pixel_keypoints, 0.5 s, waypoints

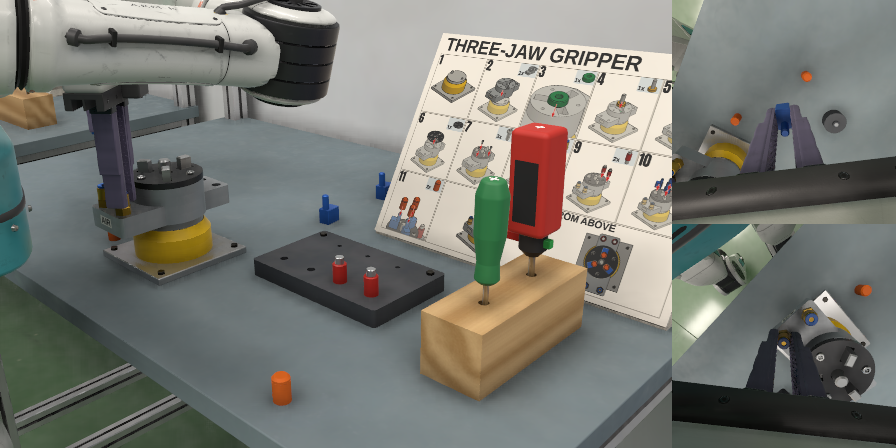R -265 -36 929, 2 93 36, 12 -36 92, 16. L -356 -155 1143, 4 92 38, 10 -38 92, 17. Base. Camera 414, -3 -93 -37

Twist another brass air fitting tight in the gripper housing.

R273311500278465492292445507 L253226500268343493263349507 B500500500
